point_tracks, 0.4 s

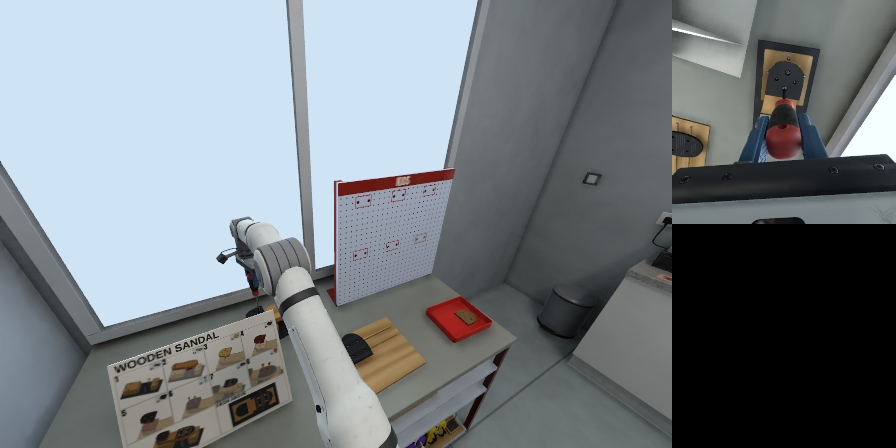R -312 216 854, -1 90 43, -77 -28 57, 31. Base. Camera 843, 0 -90 -43
0: (247.1, 253.5, 0.802)
1: (256.1, 283.3, 0.839)
2: (248.5, 277.6, 0.869)
base: (0.000, 0.000, 0.000)

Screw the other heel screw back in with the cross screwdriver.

0: (247.3, 254.2, 0.803)
1: (251.8, 284.6, 0.837)
2: (252.9, 277.4, 0.874)
